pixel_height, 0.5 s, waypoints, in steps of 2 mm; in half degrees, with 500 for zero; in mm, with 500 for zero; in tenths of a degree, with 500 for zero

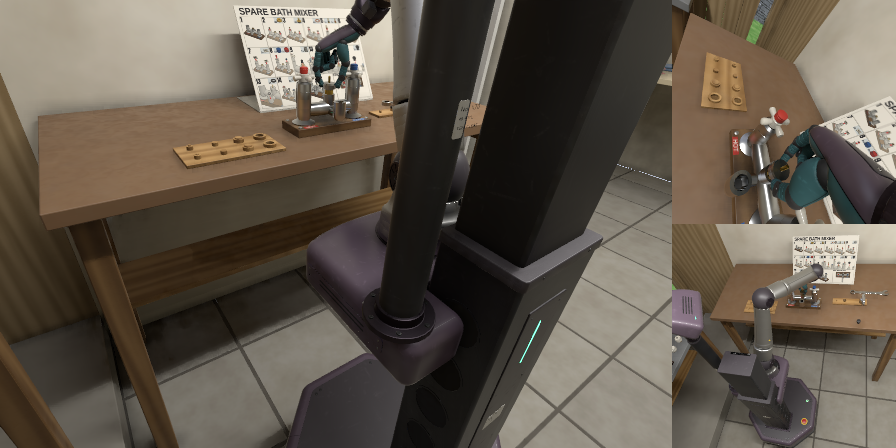R -6 195 985, 0 100 0, -100 0 10, 14, tips 15 27 124, 15 68 125, 7 45 63, -10 42 56, -22 41 51. Base. Camera 1151, 3 53 85, 100 -5 0

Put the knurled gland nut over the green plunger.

R329085474500500500486t501514496i503487496m500500500r500499500l500500500
